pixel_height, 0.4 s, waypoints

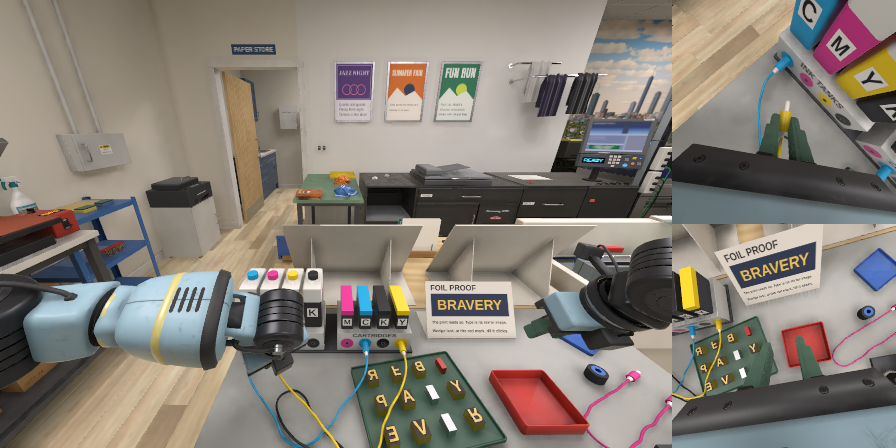R 366 333 320, 0 86 50, 100 0 0, 32. L -134 451 357, -25 89 39, 83 -2 56, 13. Base. Head 0 22. Camera 537, 0 38 93, 100 0 0

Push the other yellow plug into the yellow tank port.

R543330204500500500500 L283352073503550503487 E500499
